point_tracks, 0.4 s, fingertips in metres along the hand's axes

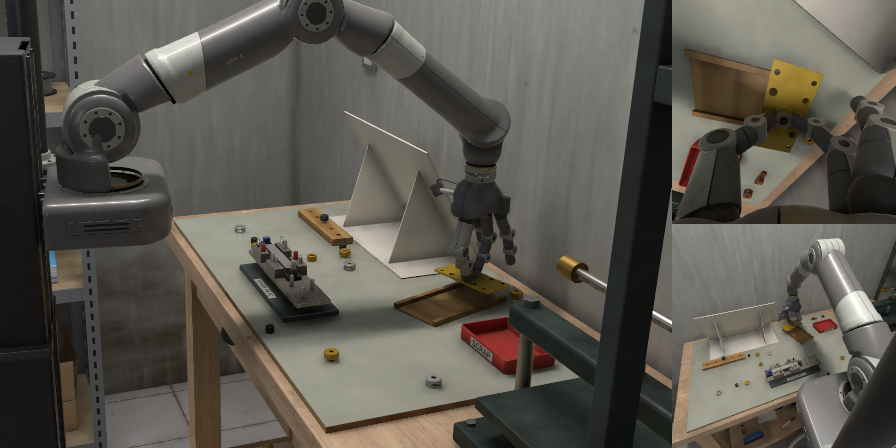R 266 81 1753, -2 95 32, 63 -24 74, 18, tips 0 -22 175, 30 95 176, 0 19 177, -30 96 176. Base. Camera 707, 3 -95 -32
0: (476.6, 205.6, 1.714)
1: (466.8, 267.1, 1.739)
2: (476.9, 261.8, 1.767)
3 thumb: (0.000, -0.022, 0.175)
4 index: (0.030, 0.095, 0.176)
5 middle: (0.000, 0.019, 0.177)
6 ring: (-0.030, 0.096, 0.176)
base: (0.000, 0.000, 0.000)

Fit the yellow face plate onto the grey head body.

0: (465.7, 190.8, 1.698)
1: (457.7, 252.1, 1.728)
2: (464.1, 249.1, 1.745)
3 thumb: (0.000, -0.002, 0.166)
5 middle: (0.000, -0.012, 0.161)
